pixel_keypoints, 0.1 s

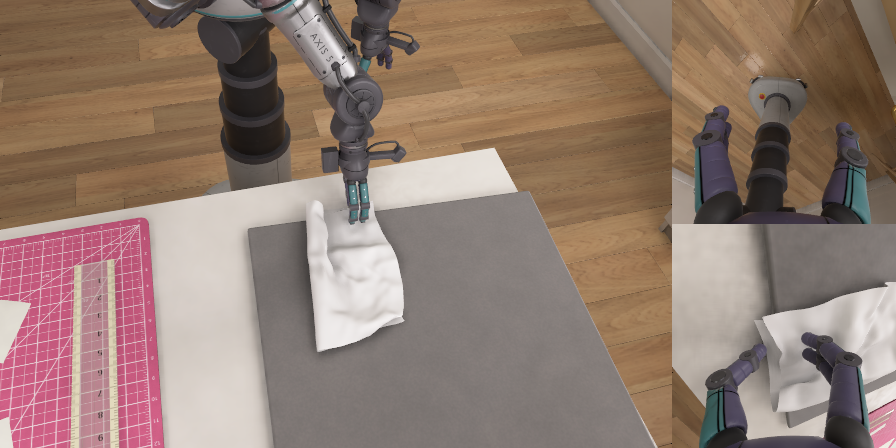R 26 -22 797, 3 80 59, 19 58 -79, 29, tips 0 -20 96, 8 20 97, -8 20 97. L 56 -234 914, -3 58 82, -52 69 -51, 83, tips 0 50 96, 8 -49 97, -8 -49 97. Camera 1510, 3 -58 -82

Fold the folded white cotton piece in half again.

R516365507513466506521494506t500500500i500500500m500499500 L540185500
